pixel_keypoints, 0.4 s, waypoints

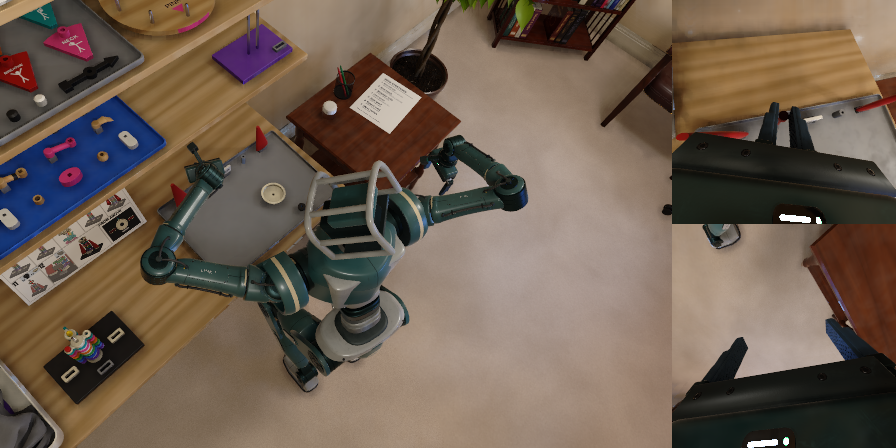R 362 -166 1825, -15 45 88, -39 -84 37, 110. L -441 -192 1612, -38 -27 88, 91 -29 30, 16. Base. Camera 1553, 15 -45 -88

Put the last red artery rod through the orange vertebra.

R608404500 L370421499369409498361412500 B500500500
